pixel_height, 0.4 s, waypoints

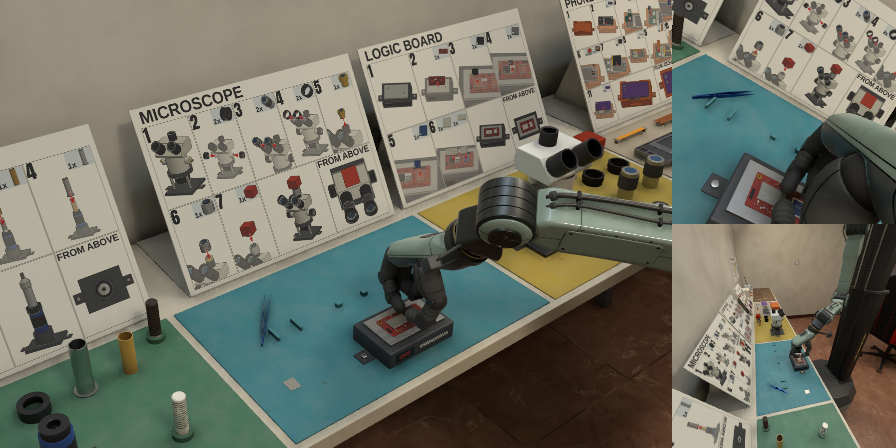R 111 745 933, -9 99 -6, -54 0 84, 0, tips 23 42 128, 25 69 130, 8 52 88, -13 48 78. Camera 790, 1 53 85, 100 -1 0

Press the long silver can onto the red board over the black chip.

R410314048t500506501i501493501m500500502r500500502
